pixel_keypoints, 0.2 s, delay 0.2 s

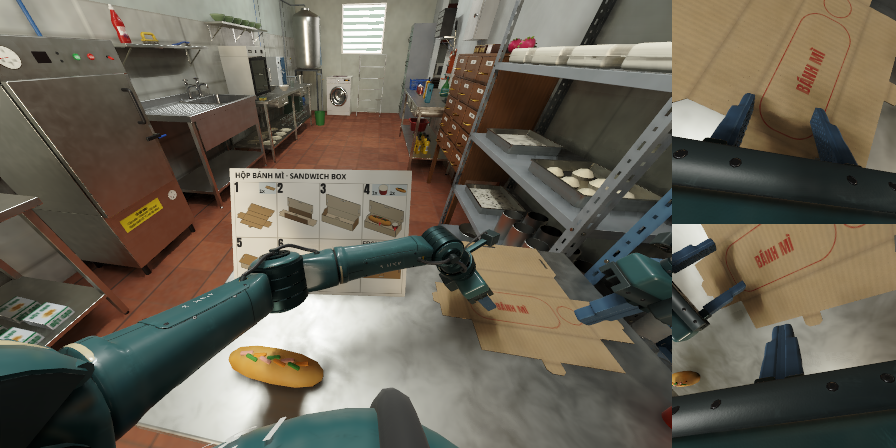R 423 154 377, -28 65 70, 89 45 -6, 0. L 337 159 526, 67 56 49, 7 60 -80, 62. Base. Camera 1296, 0 -80 -60

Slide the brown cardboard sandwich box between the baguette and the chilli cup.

R846585499743631499754639499 L617575531648632530629587526
